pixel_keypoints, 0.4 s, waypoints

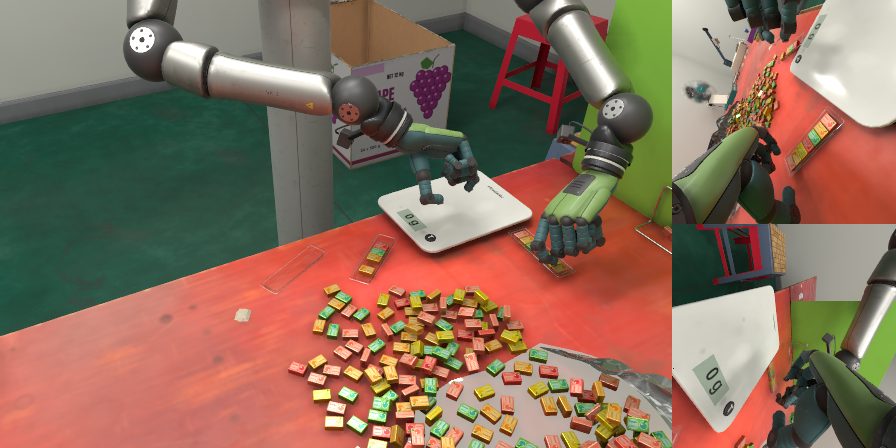R 189 -38 938, 41 91 -9, 83 -33 45, 30, tips 16 16 107, 16 78 108, 6 43 74, -10 40 66, -22 39 59. L 354 56 910, 19 94 29, 90 -28 33, 30, tips 15 -16 107, 16 -78 108, 6 -43 74, -10 -41 66, -21 -39 59. Camera 623, -1 -79 -61

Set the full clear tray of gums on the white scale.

R587360500606471499632454501t500499500i500500499m500500500r500500500l501500500 L719453500737559499714573501t500501500i500500500m500500499r500501499l500500500
